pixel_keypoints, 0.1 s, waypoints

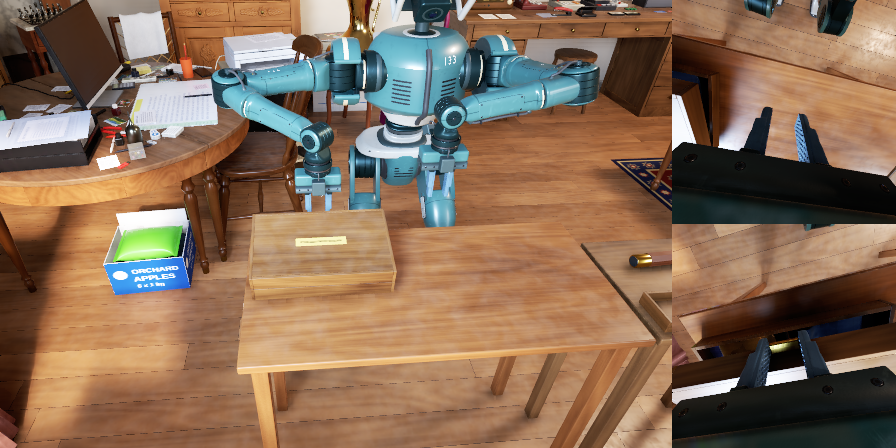R -45 -28 1184, -1 83 56, 100 -4 7, 36. L 257 -84 1169, -1 81 59, 100 -4 7, 30. Base. Camera 1529, 0 -81 -59

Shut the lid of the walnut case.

R481435518473495519490494518 L606385500610449500588450500 B500500500
